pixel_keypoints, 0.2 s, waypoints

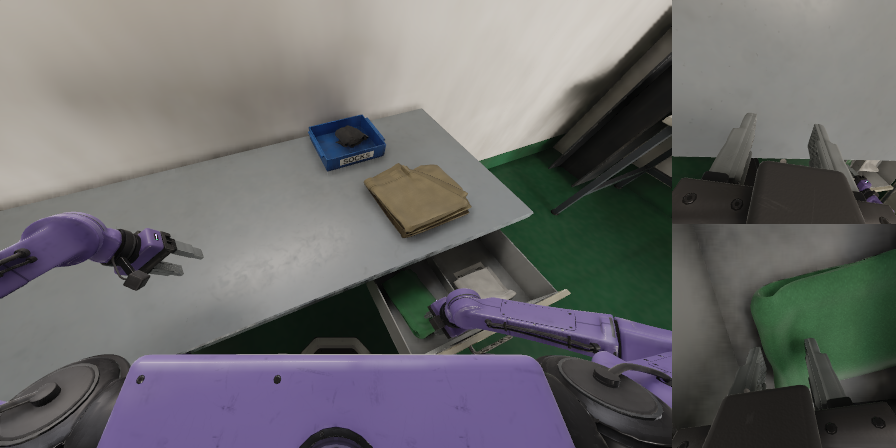R 314 316 716, 0 54 84, -42 -77 49, 42. L -363 92 545, 32 33 89, 78 -63 -4, 55. Base. Head 0 57. Camera 1453, 0 -54 -84

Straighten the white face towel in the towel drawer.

R618631463608660464594626472 B500500500
